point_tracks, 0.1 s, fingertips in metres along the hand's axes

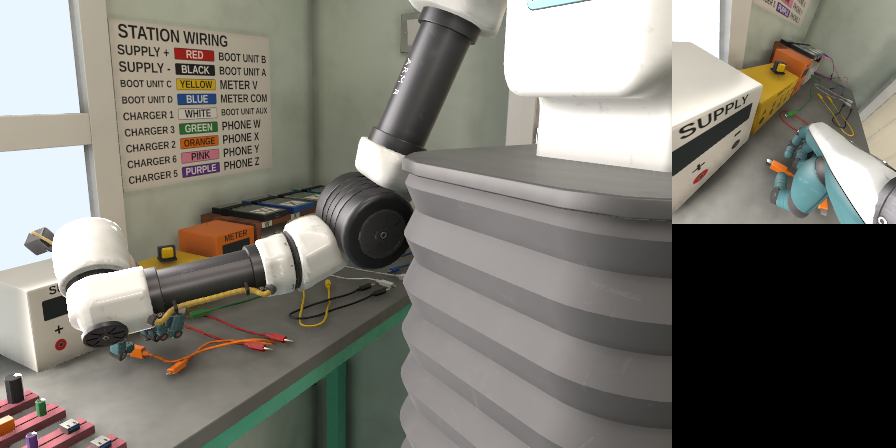R -274 173 783, -20 89 41, 41 -30 86, 11, tips 18 28 107, 18 66 107, 7 43 74, -10 41 65, -21 39 60. Base. Camera 361, 0 -97 -23
0: (143.9, 274.0, 0.733)
1: (130.4, 352.8, 0.769)
2: (146.4, 341.8, 0.796)
3 thumb: (0.018, 0.028, 0.107)
4 index: (0.018, 0.066, 0.107)
5 middle: (0.007, 0.043, 0.074)
6 ring: (-0.010, 0.041, 0.065)
7 little: (-0.021, 0.039, 0.060)
base: (0.000, 0.000, 0.000)

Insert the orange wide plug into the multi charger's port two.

0: (144.7, 285.6, 0.735)
1: (131.5, 363.0, 0.772)
2: (147.3, 351.6, 0.799)
4 index: (0.018, 0.065, 0.108)
6 ring: (-0.010, 0.041, 0.066)
